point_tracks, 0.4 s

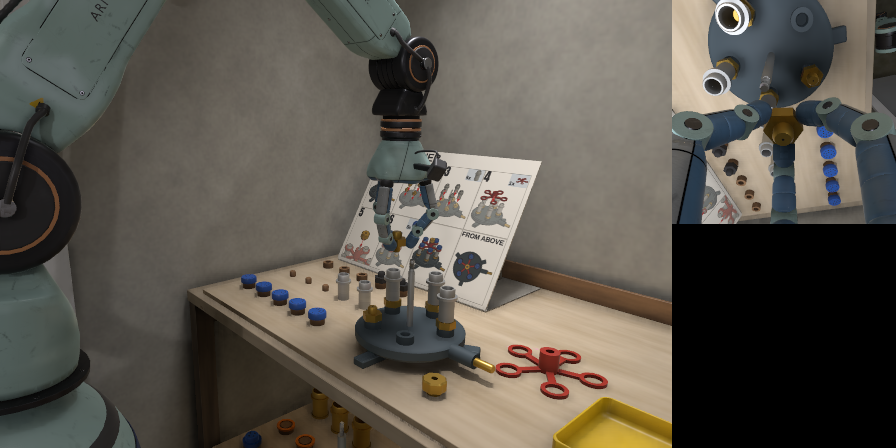R 92 23 774, -1 97 23, -100 -2 6, 23, tips 0 -19 146, 16 10 146, -18 10 146. Camera 379, 0 -97 -23
0: (398.8, 158.4, 0.747)
1: (410.2, 238.2, 0.773)
2: (381.6, 237.5, 0.776)
3: (0.000, -0.019, 0.146)
4: (0.016, 0.010, 0.146)
5: (-0.018, 0.010, 0.146)

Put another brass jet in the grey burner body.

0: (408.4, 211.1, 0.704)
1: (414.9, 294.1, 0.729)
2: (394.9, 293.1, 0.732)
3: (0.000, -0.009, 0.142)
4: (0.004, 0.003, 0.140)
5: (-0.005, 0.002, 0.139)
